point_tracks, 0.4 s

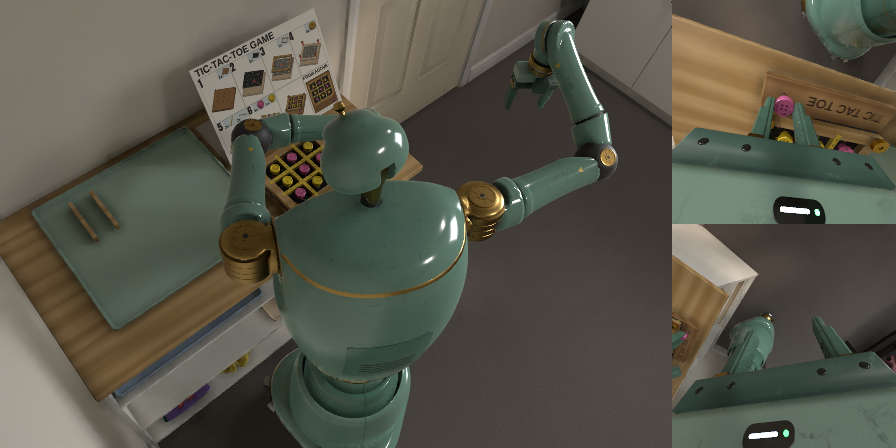R 479 -308 1508, -6 52 85, 100 -2 8, 75. L 63 -131 1636, -5 53 85, -71 58 -41, 27. Base. Camera 1386, 5 -53 -85
0: (540.0, 66.7, 1.406)
1: (505.2, 102.0, 1.504)
2: (541.7, 101.7, 1.512)
10: (361.7, 147.9, 1.534)
11: (351.9, 180.3, 1.627)
12: (363.6, 171.0, 1.646)
base: (0.000, 0.000, 0.000)

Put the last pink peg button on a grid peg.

0: (540.0, 66.7, 1.406)
1: (505.2, 102.0, 1.504)
2: (541.6, 101.7, 1.512)
10: (362.0, 149.1, 1.537)
11: (352.9, 180.8, 1.631)
12: (363.1, 172.6, 1.647)
